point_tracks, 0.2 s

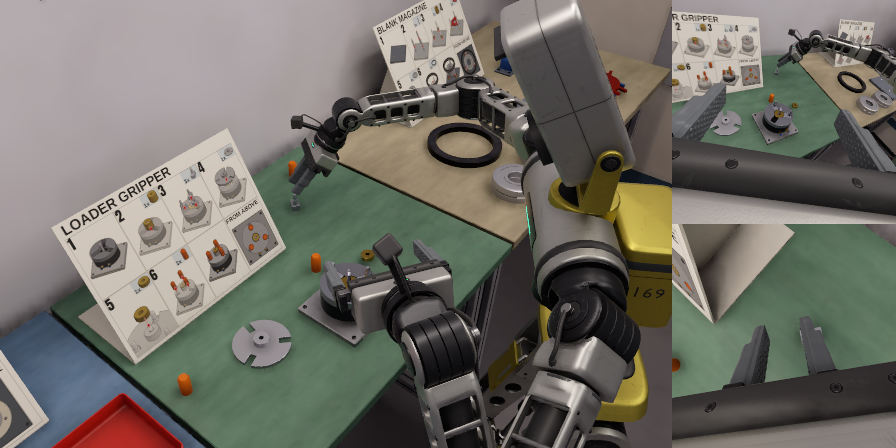R -93 -94 1505, -57 71 41, -24 -63 74, 32. L 51 47 822, -24 -36 90, 96 -22 17, 110. Base. Camera 990, -1 -76 -64
0: (324.0, 144.0, 1.455)
1: (297.3, 189.4, 1.486)
2: (293.1, 176.5, 1.524)
10: (406.8, 304.6, 0.714)
11: (422.2, 248.1, 0.833)
12: (325.8, 271.8, 0.811)
base: (0.000, 0.000, 0.000)

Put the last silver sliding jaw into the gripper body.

0: (321.6, 145.8, 1.482)
1: (295.4, 190.4, 1.511)
2: (290.9, 177.8, 1.550)
